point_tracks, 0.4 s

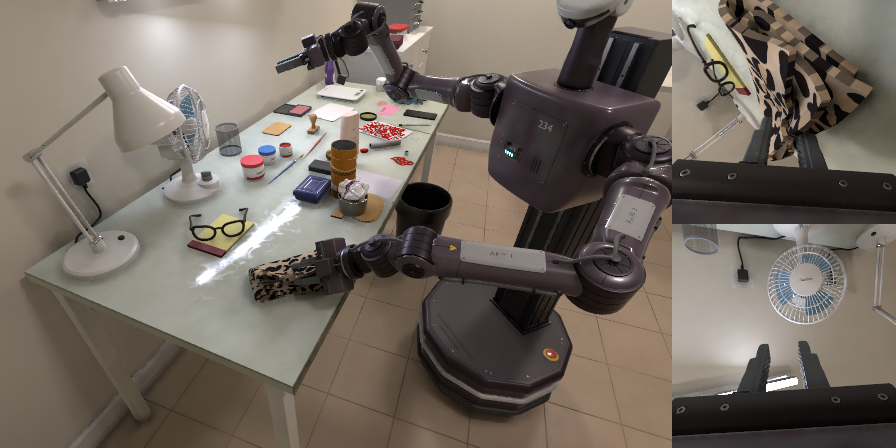R -149 -429 1022, -94 27 20, 0 60 -80, 30. L -81 110 830, -82 23 52, 19 97 -14, 25. Camera 631, 1 -80 -60
0: (321.7, 49.6, 0.998)
1: (281.5, 63.0, 1.042)
2: (279.3, 67.9, 1.002)
10: (343.4, 262.9, 0.767)
11: (300.1, 282.8, 0.826)
12: (296.5, 262.5, 0.833)

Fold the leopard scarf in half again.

0: (321.6, 49.6, 0.998)
1: (281.5, 63.0, 1.042)
2: (279.3, 67.9, 1.002)
10: (343.4, 263.0, 0.768)
11: (300.1, 282.3, 0.828)
12: (296.5, 262.0, 0.834)
